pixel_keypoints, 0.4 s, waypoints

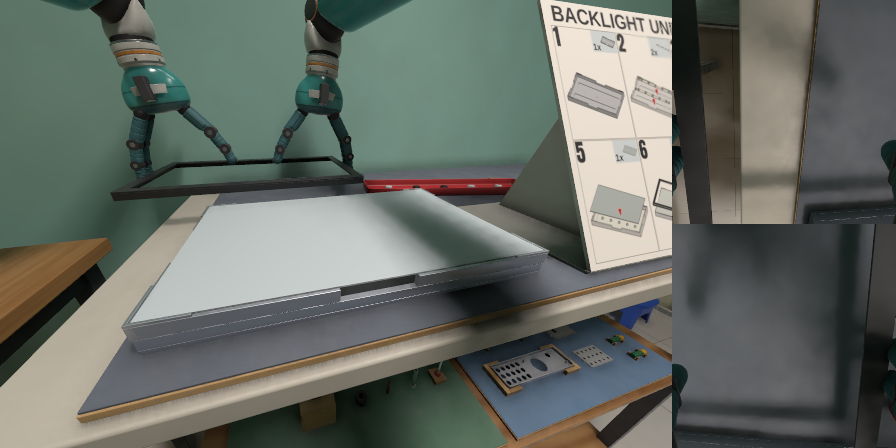R -45 -135 469, -12 91 39, 96 1 29, 126, tips 0 -75 146, 12 74 146, -12 74 146. L -272 -111 413, 14 87 47, 95 -25 17, 126, tips 0 75 145, 12 -75 146, -12 -75 146. Base. Head -14 26. Camera 978, 0 -90 -44

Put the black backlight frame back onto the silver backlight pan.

R488305457447400462513410460t500501500i500495502m500496502 L321296460396400465313424469t500500501i500505502m500506503 B500500500 E502499
